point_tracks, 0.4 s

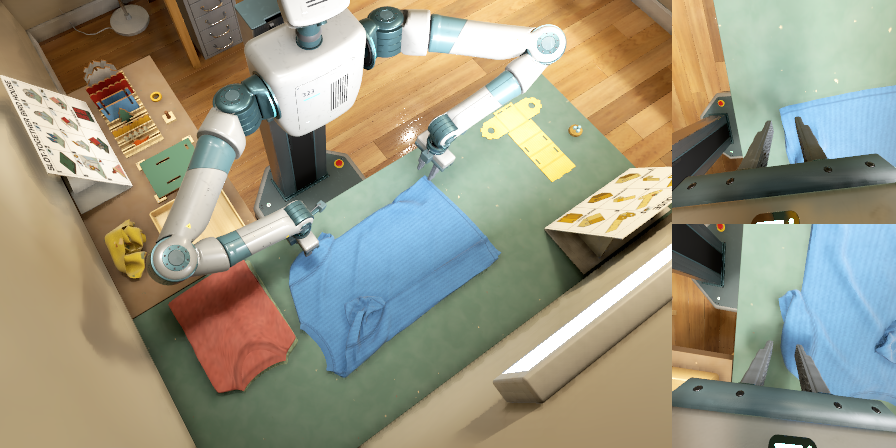R -104 72 1447, 0 35 94, 58 76 -28, 41. L 307 -180 1544, -1 35 94, 62 74 -27, 41. Base. Camera 1452, 1 -35 -94
0: (299.8, 233.1, 1.334)
1: (297.2, 238.0, 1.455)
2: (307.9, 252.9, 1.438)
10: (432.4, 152.8, 1.431)
11: (431.1, 176.6, 1.536)
12: (419.2, 164.0, 1.552)
base: (0.000, 0.000, 0.000)

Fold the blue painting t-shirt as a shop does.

0: (298.7, 239.5, 1.369)
1: (296.2, 243.8, 1.490)
2: (306.7, 258.4, 1.472)
10: (429.4, 159.2, 1.469)
11: (428.3, 182.0, 1.573)
12: (416.6, 169.7, 1.590)
